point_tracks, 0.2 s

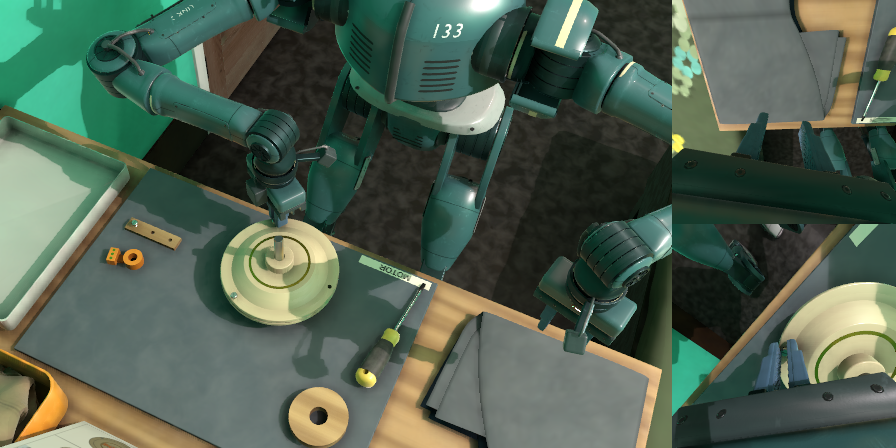R -97 -14 1238, -3 54 84, 52 73 -45, 10. L 311 149 1011, -4 55 84, -77 -55 32, 40. Base. Camera 1104, 4 -55 -83
0: (274.4, 172.0, 1.137)
1: (272.8, 208.2, 1.244)
2: (281.5, 221.0, 1.231)
10: (589.6, 290.0, 0.910)
11: (541.9, 318.2, 1.020)
12: (580.0, 344.4, 1.001)
base: (0.000, 0.000, 0.000)

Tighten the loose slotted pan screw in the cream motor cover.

0: (273.7, 171.7, 1.137)
1: (271.7, 208.8, 1.244)
2: (281.1, 219.6, 1.233)
10: (589.4, 290.0, 0.911)
11: (541.7, 318.1, 1.021)
12: (579.8, 344.3, 1.001)
